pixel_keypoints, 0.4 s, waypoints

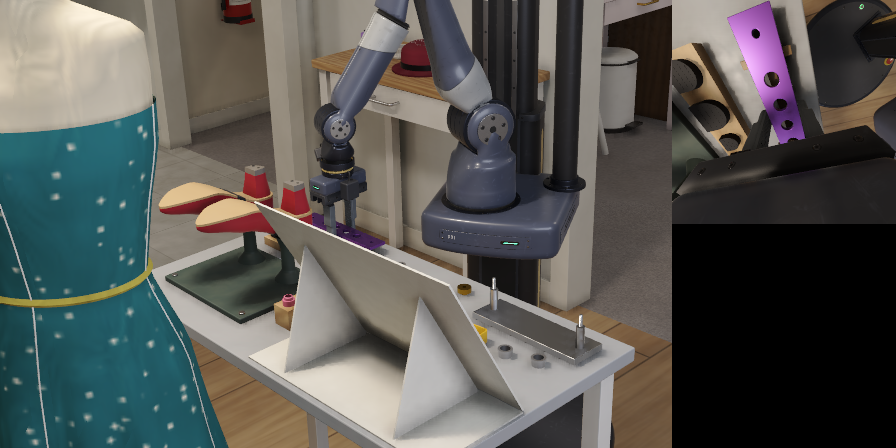R 10 10 2085, 6 92 40, 76 -30 58, 40. Camera 1663, -6 -92 -40

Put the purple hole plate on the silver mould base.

R500397494494486495512475492
